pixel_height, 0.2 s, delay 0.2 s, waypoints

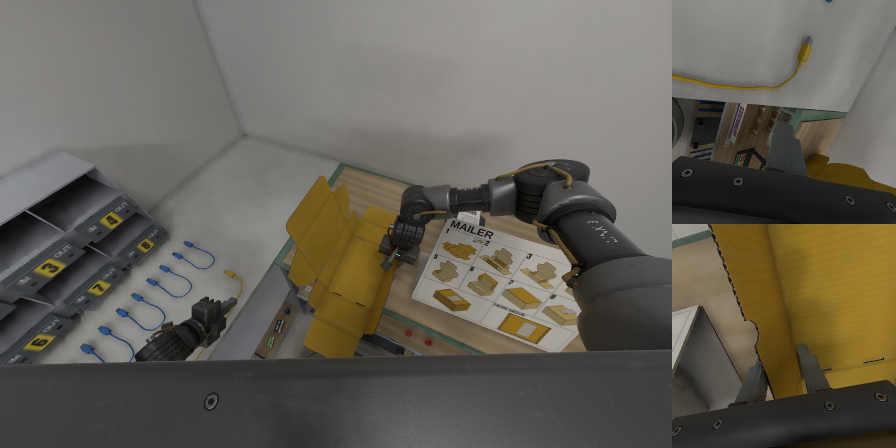R 193 695 338, 3 100 5, -91 0 42, 35. L -308 675 197, 24 66 71, 14 -75 65, 0. Base. Head -1 54. Camera 756, 0 81 58, 100 0 0

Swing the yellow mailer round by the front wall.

R390260062500500500477 L231301081 B500500500
